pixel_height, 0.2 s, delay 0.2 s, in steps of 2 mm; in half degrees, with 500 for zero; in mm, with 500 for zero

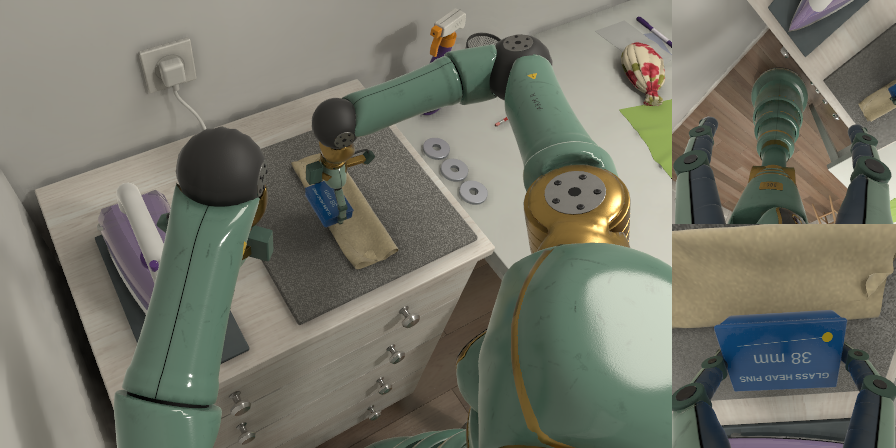R 37 762 573, 0 100 0, 47 0 -89, 67, tips 0 -40 97, 0 38 97. L -64 534 296, 0 100 0, 27 0 96, 83, tips 0 50 96, 0 -49 97. Camera 1642, 5 82 57, 100 -6 0

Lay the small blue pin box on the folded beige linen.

R342192426501501499485t500516500i500476498 L237282554
